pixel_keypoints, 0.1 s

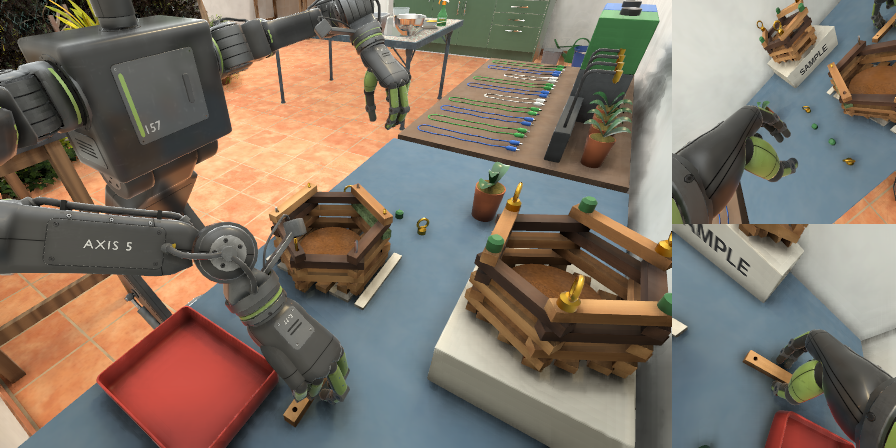R -27 210 480, 2 79 62, 83 33 -44, 28, tips 14 24 125, 24 67 126, 6 68 125, -10 41 57, -22 42 52. L 98 -224 748, 1 78 62, -68 -45 58, 34, tips 15 -22 124, 23 -71 125, 6 -71 125, -10 -40 66, -22 -39 59. Base. Camera 482, -3 -78 -62

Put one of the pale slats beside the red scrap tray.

R466624456456697465490726461t501498500i500505500m500503500r499500506l501498505 L545266451529356450553363461t500501500m500500500r500500500l500500500
